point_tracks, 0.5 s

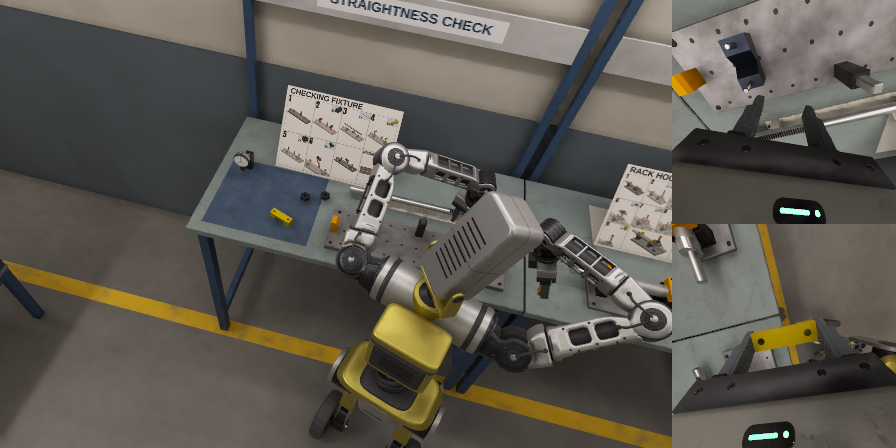R 584 161 1372, 25 66 71, -26 75 -61, 80. L 408 0 1578, -9 57 82, -74 -59 32, 54. Base. Camera 1348, 8 -61 -79
0: (546.1, 254.1, 1.287)
1: (543.7, 266.2, 1.403)
2: (543.5, 295.4, 1.342)
10: (473.9, 200.3, 1.479)
11: (452.3, 216.1, 1.590)
12: (471.3, 229.7, 1.566)
base: (0.000, 0.000, 0.000)

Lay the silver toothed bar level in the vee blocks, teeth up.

0: (546.1, 254.1, 1.287)
1: (543.7, 267.6, 1.399)
2: (543.5, 293.8, 1.345)
10: (464.0, 190.7, 1.501)
11: (446.1, 203.8, 1.619)
12: (459.2, 220.9, 1.587)
